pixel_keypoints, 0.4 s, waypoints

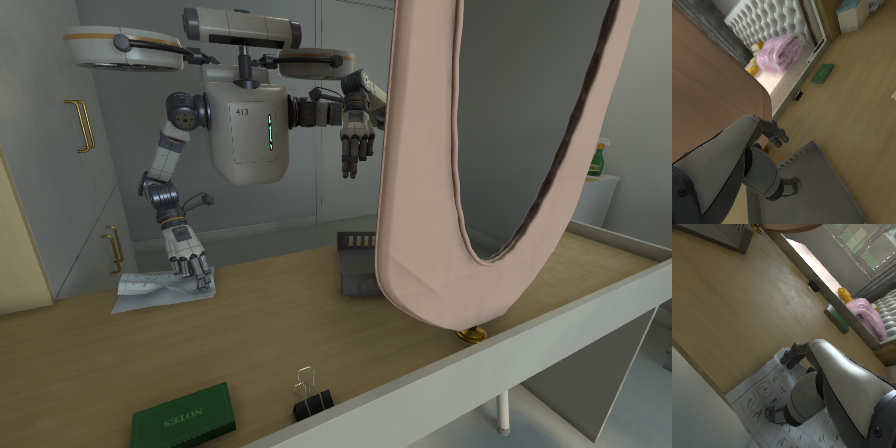R -351 137 801, -1 93 37, 67 28 -68, 66, tips 15 6 124, 23 87 125, 7 86 125, -10 40 66, -21 39 59. L 31 -132 769, -2 94 35, 0 -35 94, 54, tips 15 -12 124, 24 -82 126, 6 -82 125, -10 -40 66, -21 -39 59. Camera 438, 2 -93 -36

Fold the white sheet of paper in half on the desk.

R354516497355570501369593494t500500500i500501500m500502501r500500500l500500501 L514340499511414495512422504t500500500m500500500r500500500l500500500
